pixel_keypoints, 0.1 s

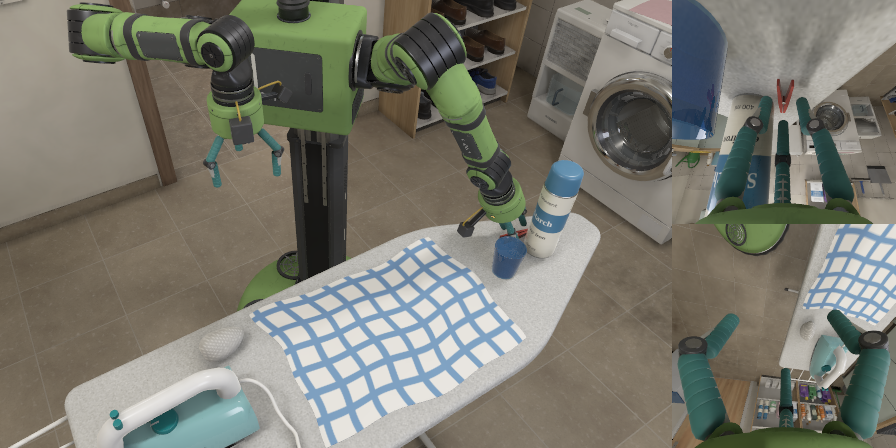R -156 -93 946, 0 71 71, 97 16 -17, 102. L 381 8 1187, 44 48 75, -75 -26 61, 33. Camera 1757, 0 -71 -71

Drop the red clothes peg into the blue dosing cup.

R400328500375410500444426499 L663464506664502506687512506
